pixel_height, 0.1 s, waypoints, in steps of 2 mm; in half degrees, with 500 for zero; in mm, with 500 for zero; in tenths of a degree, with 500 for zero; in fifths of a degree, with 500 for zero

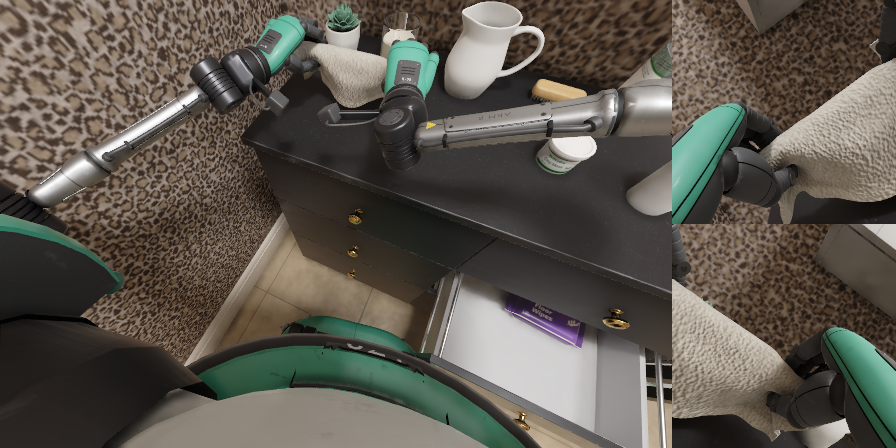R 103 310 461, 14 68 72, 16 -73 66, 9, tips 17 35 125, 21 60 126, 4 59 125, -13 59 122, -28 56 109. L -49 311 530, 48 67 57, -41 74 -53, 7, tips 16 -40 122, 21 -63 125, 4 -61 124, -12 -58 122, -27 -60 110. Base. Head 14 55. Camera 1250, -3 89 45, 100 4 0

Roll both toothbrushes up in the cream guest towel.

R396075469504500498491t500515495i500491497m500497498r500497499l500500500 L317057469504500498494t501481492i500514496m500504499r500500500l500500500 B500500500 E499499
